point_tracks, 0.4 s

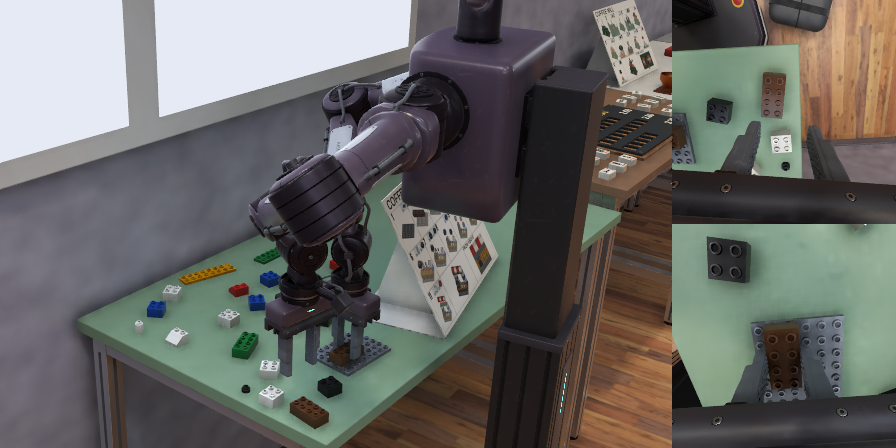R 20 229 1686, -4 92 40, -75 -29 59, 31. L -61 227 1494, -4 92 40, -71 25 -66, 45. Base. Camera 917, 4 -92 -40
0: (348.6, 289.3, 1.638)
1: (356.3, 351.9, 1.671)
2: (335.5, 341.8, 1.701)
10: (299.5, 296.4, 1.446)
11: (282.9, 368.2, 1.473)
12: (312.1, 354.2, 1.515)
base: (0.000, 0.000, 0.000)

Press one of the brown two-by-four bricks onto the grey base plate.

0: (348.7, 291.4, 1.639)
1: (350.0, 350.9, 1.681)
2: (341.8, 346.9, 1.693)
10: (299.6, 296.4, 1.446)
11: (282.9, 368.2, 1.472)
12: (312.1, 354.3, 1.515)
